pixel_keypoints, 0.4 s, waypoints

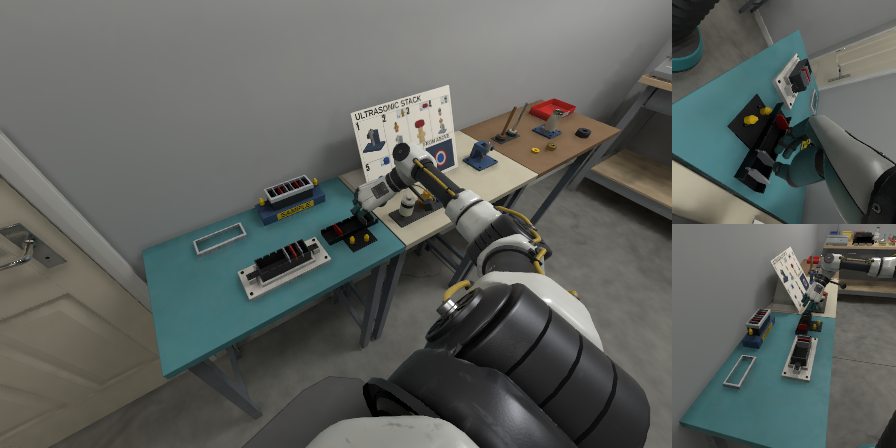R 84 -37 850, -24 31 92, -85 39 -35, 10, tips 15 34 125, 24 59 125, 6 60 125, -10 41 66, -21 39 60. Base. Head -41 47. Camera 653, 0 -68 -73

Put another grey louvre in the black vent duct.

R540466521528486516523489521t500506500i500493500m500494500r500500500l500500500 B500500500
